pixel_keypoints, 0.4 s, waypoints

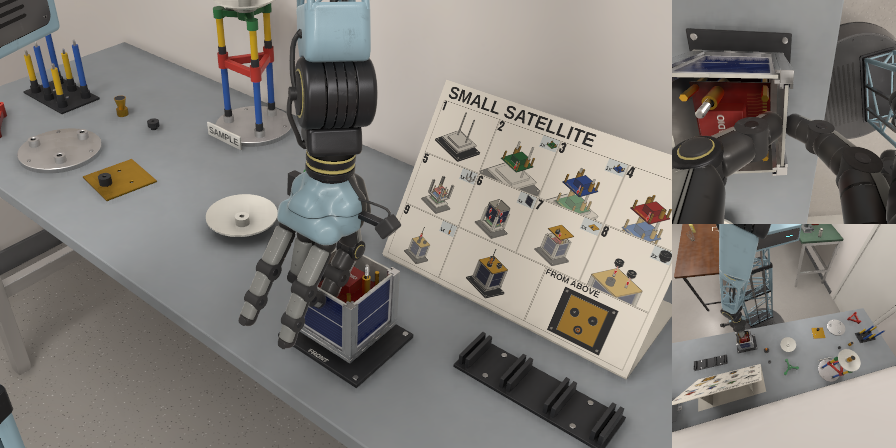R -16 87 988, -5 85 52, -66 36 -66, 0, tips 0 -13 175, 30 98 175, 0 9 178, -30 107 171. Base. Camera 774, 0 -81 -59

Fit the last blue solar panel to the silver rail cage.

R491481501494591503481603499t500495500i500500500m500504500r500500500 B500500500
